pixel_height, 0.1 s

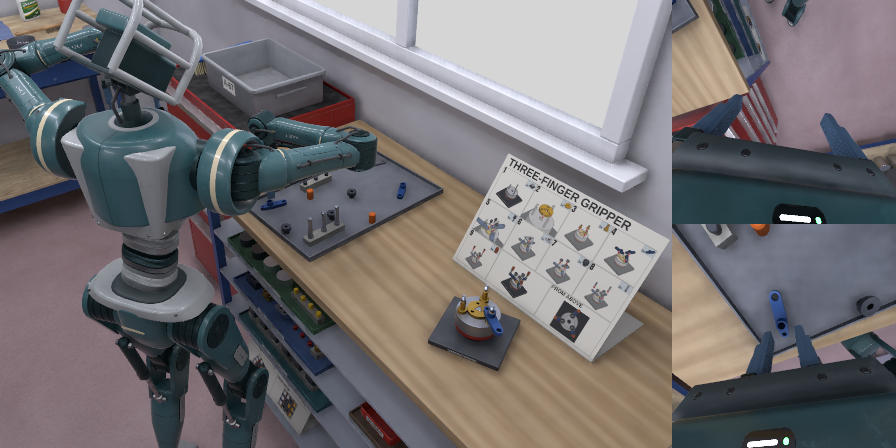R -199 956 1440, 0 100 0, 42 0 -91, 30. L -552 735 1522, 0 100 0, -100 0 -7, 110. Base. Camera 1023, -1 60 80, 100 1 0

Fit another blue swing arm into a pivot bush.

R268194053500501500500 L134106287 B500500500
